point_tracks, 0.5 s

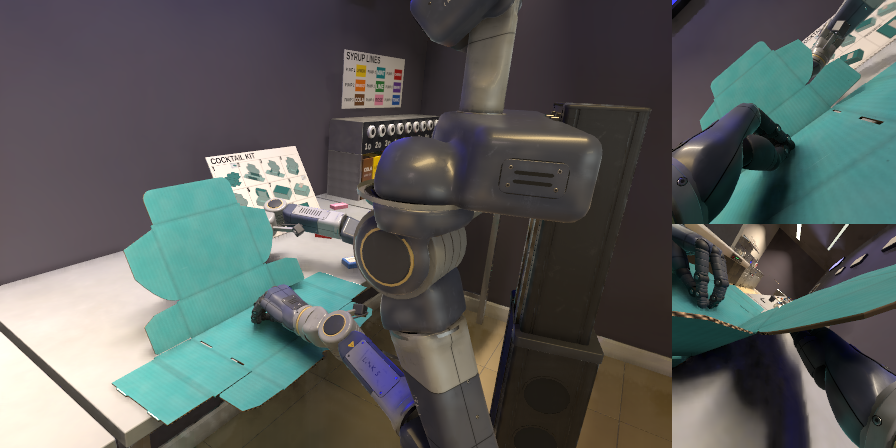R -255 135 1045, -28 94 -18, -37 -28 -88, 29, tips 53 105 75, 27 143 97, 4 154 102, -17 145 97, -40 122 85. L -143 198 907, -54 50 68, 47 84 -25, 0, tips 13 -49 121, 22 -51 126, 4 -51 126, -12 -47 122, -27 -49 110. Base. Camera 1368, 4 -95 -31
0: (248.0, 231.7, 1.067)
1: (238.1, 279.1, 1.067)
2: (226.5, 275.8, 1.024)
3: (0.053, 0.105, 0.075)
4: (0.027, 0.143, 0.097)
5: (0.004, 0.154, 0.102)
6: (-0.017, 0.145, 0.097)
7: (-0.040, 0.122, 0.085)
10: (295.0, 293.4, 0.826)
11: (270.7, 319.2, 0.905)
12: (266.7, 310.9, 0.910)
13: (0.013, -0.049, 0.121)
14: (0.022, -0.051, 0.126)
15: (0.004, -0.051, 0.126)
16: (-0.012, -0.047, 0.122)
17: (-0.027, -0.049, 0.110)
base: (0.000, 0.000, 0.000)

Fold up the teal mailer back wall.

0: (254.4, 228.5, 1.041)
1: (245.3, 277.4, 1.039)
2: (234.7, 274.1, 0.995)
3: (0.057, 0.104, 0.074)
4: (0.028, 0.144, 0.096)
5: (0.004, 0.153, 0.102)
10: (293.7, 296.9, 0.830)
11: (270.2, 323.0, 0.909)
12: (266.1, 314.8, 0.914)
13: (0.016, -0.048, 0.122)
14: (0.021, -0.045, 0.124)
15: (0.004, -0.047, 0.125)
